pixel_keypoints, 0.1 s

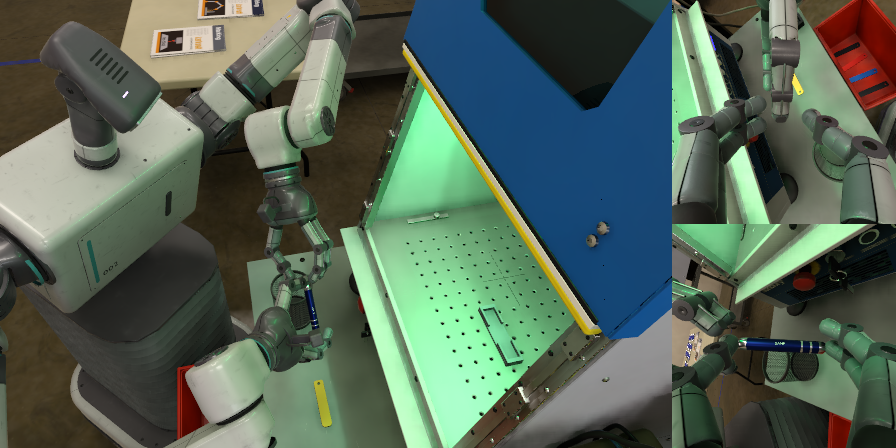R -38 147 814, 43 -21 88, 29 95 9, 80, tips 0 -53 145, 12 41 147, -12 48 146. L -56 82 816, 19 97 14, -88 11 46, 34, tips 0 26 146, 12 -25 146, -12 -25 146. Camera 1625, 0 -69 -73

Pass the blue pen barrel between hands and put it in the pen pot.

R437674500468593501484663499t500503500i500500500m500494500 L454484504453588505483586501t500500499i500500500m500500500
